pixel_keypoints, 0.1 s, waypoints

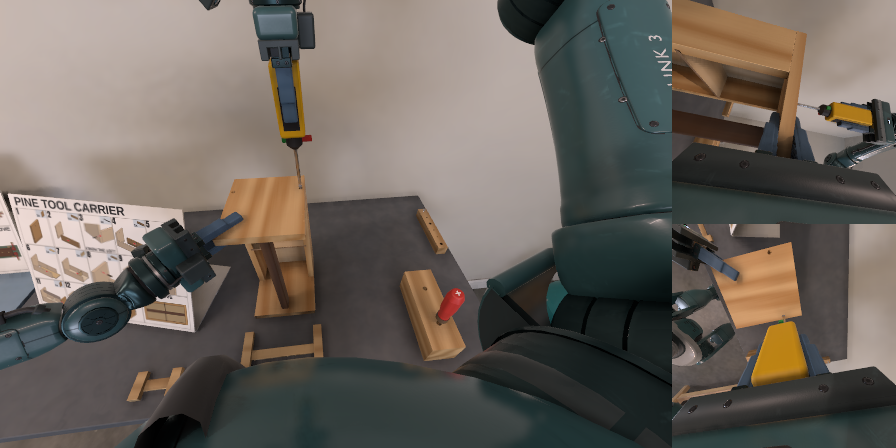R -73 -185 379, 1 71 71, -12 -70 70, 42. L -178 0 425, 64 -54 55, 0 -71 -70, 15. Base. Head -26 45. Camera 591, 0 -71 -70

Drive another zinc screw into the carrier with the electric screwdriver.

R442189532454343533455327513 L332564504398493516402505491 B499500500 E500500
